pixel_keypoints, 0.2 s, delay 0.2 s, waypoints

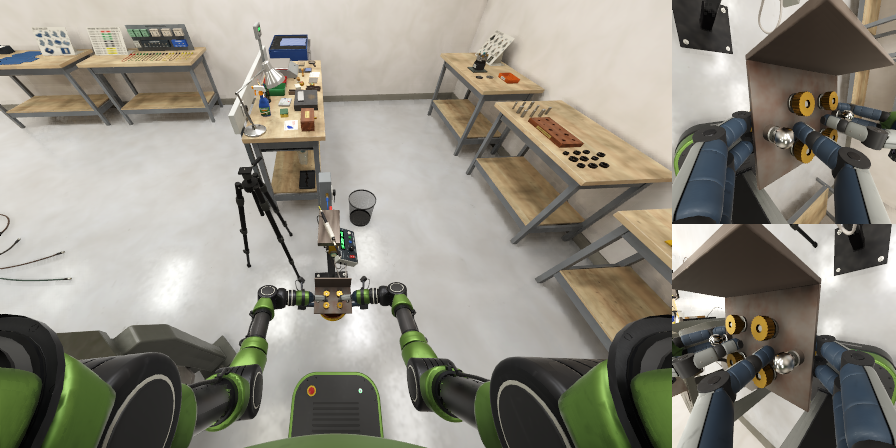R 37 330 960, -62 38 69, 79 32 53, 24, tips 0 -19 146, 12 26 149, -12 18 147. L -62 329 957, 61 34 72, 79 -33 -51, 23, tips 0 18 145, 12 -26 148, -12 -18 147. Base. Head 0 52. Camera 969, 0 -62 -79

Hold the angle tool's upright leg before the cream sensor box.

R527607495505612501510613493t500501500i500490498m500489497 L465609495487612501482614493t500501501i500510497m500508499 B456500501 E496499
